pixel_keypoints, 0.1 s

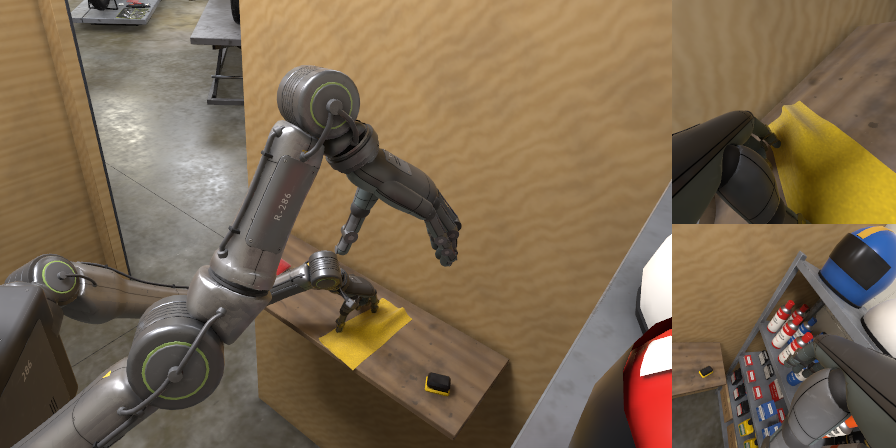R 78 29 733, -6 81 59, 99 -1 11, 114, tips 18 -13 147, 25 124 148, 5 125 149, -15 125 145, -33 123 122. L 59 260 1455, -6 81 59, -80 31 -52, 74, tips 18 6 148, 17 -119 149, 7 -52 89, -12 -48 78, -26 -46 71. Camera 1081, 6 -81 -59

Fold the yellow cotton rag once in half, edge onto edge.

R567418500 L525597496507651501534639491t500500500i502504501m500500500r500500500l500500499
